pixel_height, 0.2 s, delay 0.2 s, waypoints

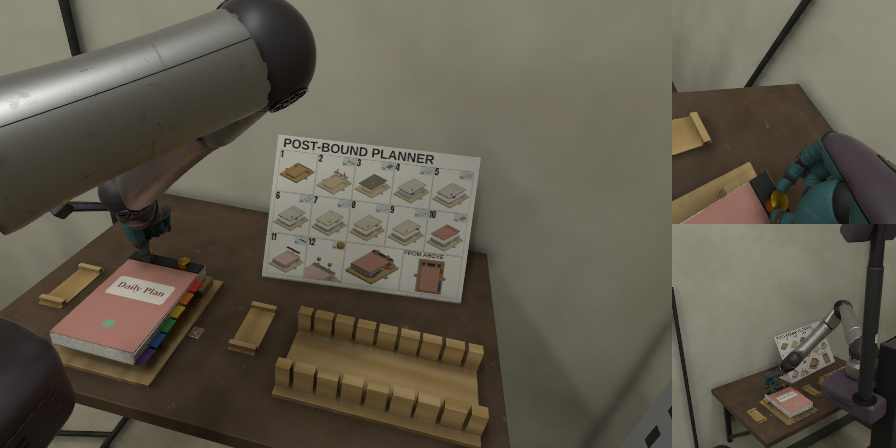R -334 512 668, -2 100 6, -29 -7 96, 6, tips 10 33 124, 16 62 125, 7 45 63, -10 42 56, -22 42 51. Base. Camera 592, 4 53 84, 100 -7 0

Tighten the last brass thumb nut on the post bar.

R145250080500505500494t513536483i507468484m500500500r501499500l500500500 B500500500
